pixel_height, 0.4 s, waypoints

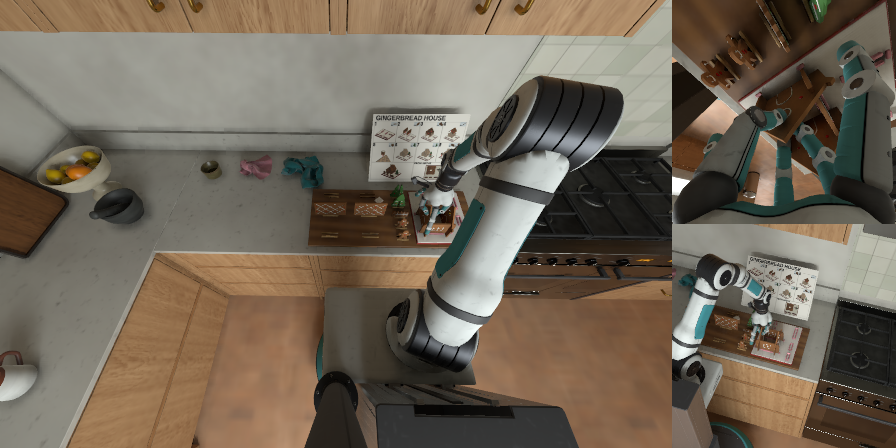R 369 733 496, 3 100 -3, 100 -3 2, 2, tips 0 -9 146, 89 -29 145, 6 8 147, -5 7 148, -91 -30 145. Camera 851, 0 86 51, 100 0 0

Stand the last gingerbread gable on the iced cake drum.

R429210119500500500498t500501500i500500500m500499500r500499500l500500500
